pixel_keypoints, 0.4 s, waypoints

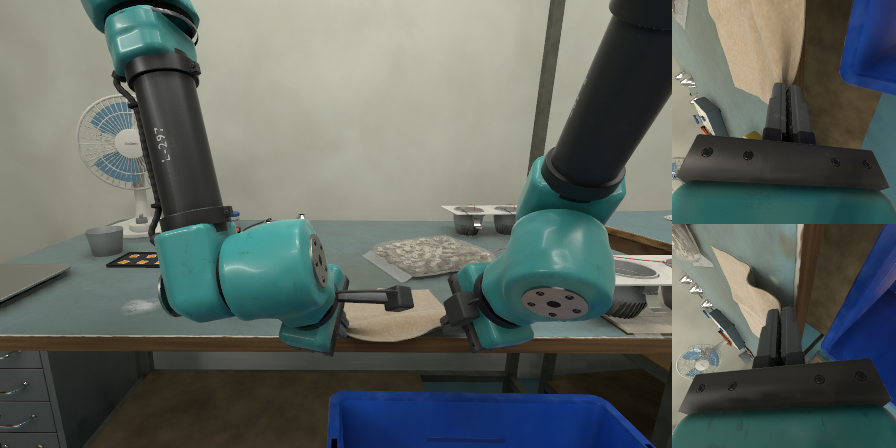R 169 138 485, -20 51 83, 16 86 -49, 2. L -4 139 477, 25 52 82, -22 85 -47, 3. Camera 277, 1 -97 -23

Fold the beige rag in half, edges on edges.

R664557543615612520619629523 L467560530492639506497611515
